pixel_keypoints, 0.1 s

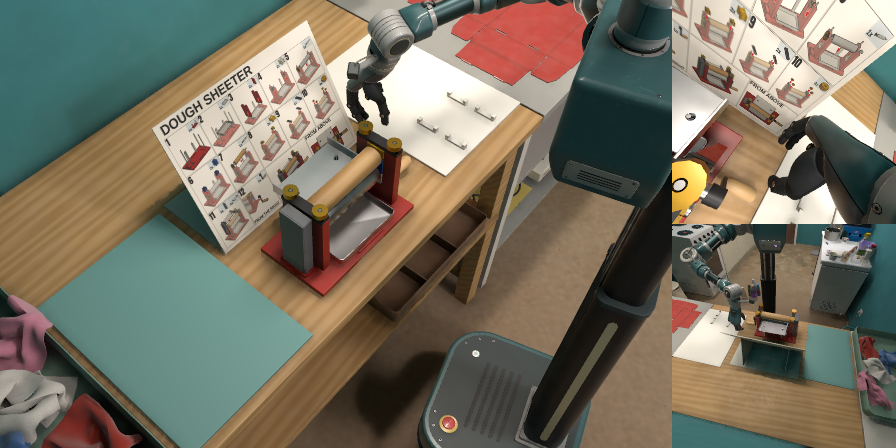R 79 -229 1559, 29 77 57, -69 -24 68, 49, tips 15 15 125, 24 79 126, 7 79 126, -10 41 66, -21 39 59. Base. Camera 1220, 0 -60 -80

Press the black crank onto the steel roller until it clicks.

R520264500548341499523335502t500500500i500499500m500499500r500500500l500500500 B500500500
